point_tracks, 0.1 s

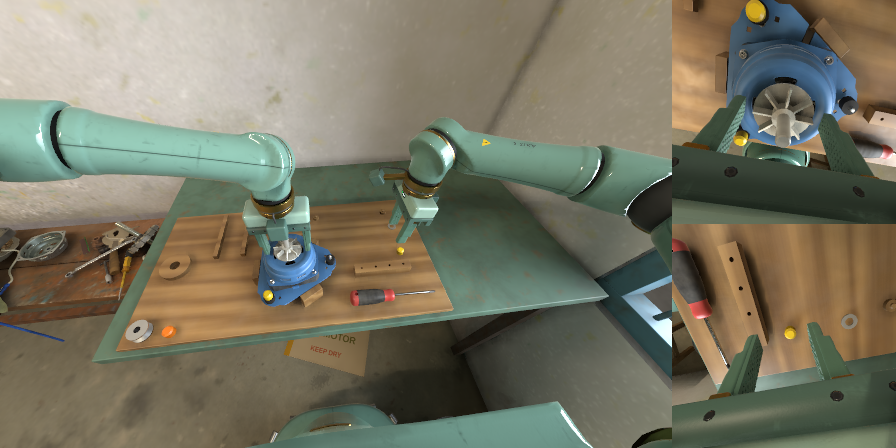R 146 12 527, -11 67 74, -11 -75 66, 47. L -105 47 479, -1 65 76, 99 -8 8, 75. Base. Camera 522, 0 -66 -75
0: (416.5, 188.2, 0.439)
1: (401.4, 239.2, 0.505)
2: (393.0, 217.5, 0.549)
10: (275.1, 204.9, 0.389)
11: (308.4, 243.2, 0.483)
12: (263.5, 247.0, 0.476)
base: (0.000, 0.000, 0.000)

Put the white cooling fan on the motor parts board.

0: (404.1, 169.9, 0.401)
1: (393.3, 227.5, 0.469)
2: (384.7, 205.2, 0.513)
10: (275.2, 205.1, 0.389)
11: (300.7, 244.0, 0.482)
12: (271.5, 246.5, 0.477)
